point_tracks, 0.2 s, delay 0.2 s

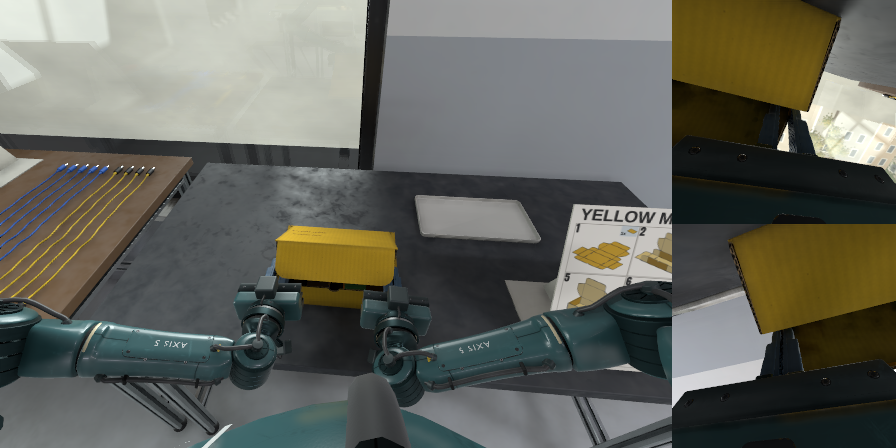R 110 99 594, 10 -55 83, -99 -11 5, 2. L -112 85 611, 4 -55 83, -100 1 6, 13. Base. Head 6 43. Camera 576, 0 -73 -68
0: (394.1, 323.1, 0.494)
1: (395.9, 273.7, 0.593)
2: (384.9, 272.4, 0.594)
10: (265.9, 311.4, 0.511)
11: (271.9, 264.6, 0.612)
12: (287.8, 264.5, 0.610)
base: (0.000, 0.000, 0.000)
head: (0.100, 0.751)

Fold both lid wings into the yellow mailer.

0: (394.3, 322.7, 0.494)
1: (395.1, 273.9, 0.595)
2: (385.0, 272.8, 0.595)
10: (246.8, 325.9, 0.485)
11: (256.4, 274.8, 0.586)
12: (272.9, 274.7, 0.584)
head: (0.098, 0.751)
